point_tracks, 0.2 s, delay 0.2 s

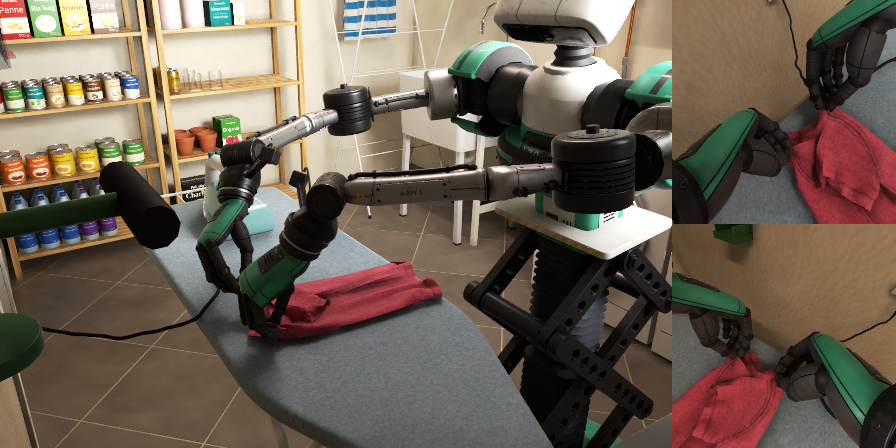R -148 95 963, 38 92 5, -72 33 -61, 0, tips 16 43 122, 22 57 125, 5 55 124, -12 51 122, -28 53 109. L -92 139 892, 11 81 58, 95 -25 17, 0, tips 16 -45 122, 21 -58 125, 4 -54 124, -12 -52 121, -28 -54 109. Base. Camera 1388, -2 -92 -38
0: (211.9, 213.0, 0.957)
1: (246.9, 280.4, 0.969)
2: (236.6, 285.3, 0.957)
3: (0.016, 0.043, 0.122)
4: (0.022, 0.057, 0.125)
5: (0.005, 0.055, 0.124)
6: (-0.012, 0.051, 0.122)
7: (-0.028, 0.053, 0.109)
10: (257.5, 254.2, 0.822)
11: (279.3, 315.6, 0.894)
12: (266.1, 319.4, 0.890)
13: (0.016, -0.045, 0.122)
14: (0.021, -0.058, 0.125)
15: (0.004, -0.054, 0.124)
16: (-0.012, -0.052, 0.121)
17: (-0.028, -0.054, 0.109)
base: (0.000, 0.000, 0.000)

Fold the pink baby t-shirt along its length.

0: (214.7, 212.1, 0.946)
1: (247.3, 280.4, 0.968)
2: (237.0, 285.5, 0.956)
3: (0.017, 0.057, 0.116)
4: (0.021, 0.045, 0.121)
5: (0.005, 0.051, 0.123)
10: (262.2, 256.4, 0.805)
11: (281.4, 315.4, 0.883)
12: (267.9, 319.0, 0.879)
13: (0.017, -0.057, 0.117)
14: (0.020, -0.048, 0.121)
15: (0.004, -0.053, 0.123)
16: (-0.012, -0.052, 0.122)
